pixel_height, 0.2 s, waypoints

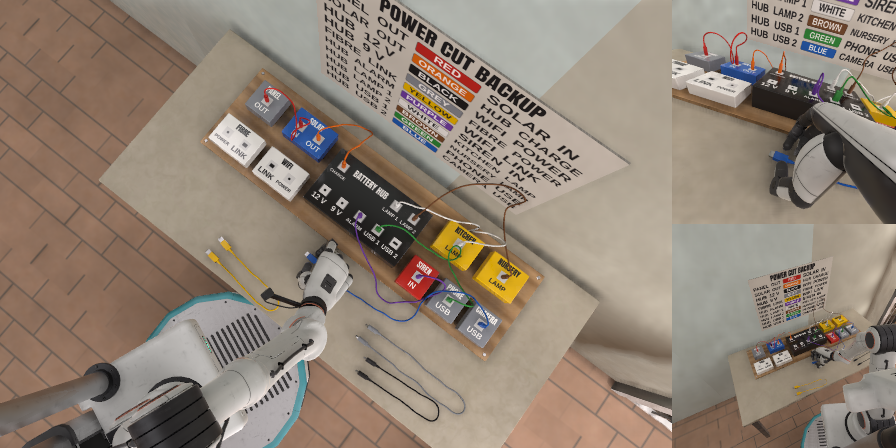R -63 1273 93, -25 93 29, 66 -6 75, 11, tips 25 44 154, 25 90 157, 9 62 106, -14 57 94, -30 56 85. Base. Camera 1277, 0 99 15, 100 0 0

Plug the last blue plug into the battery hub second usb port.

R313258002500500500499t500500500i500500500m500501499r500499499l501500500
